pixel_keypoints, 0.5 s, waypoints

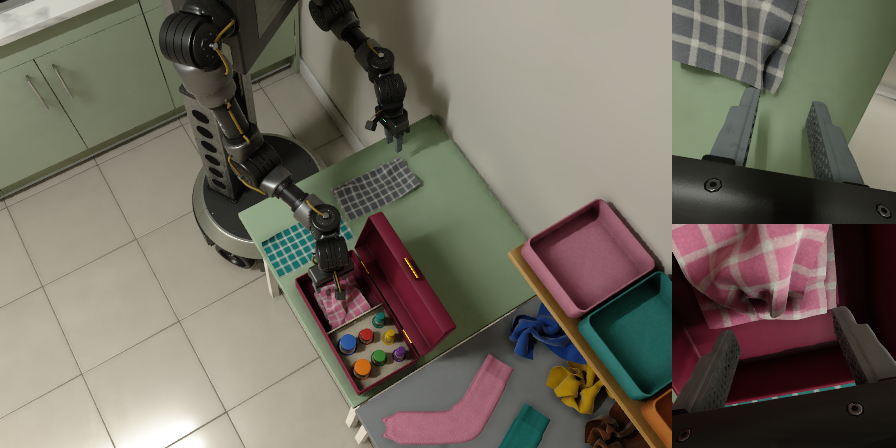R -15 158 1779, -2 42 91, -88 43 -22, 70. L 173 -240 1960, 13 63 77, -51 -62 59, 36. Base. Camera 1753, 3 -40 -91

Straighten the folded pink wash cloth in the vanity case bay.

R496558497509571497480593497 L554334500 B500500500
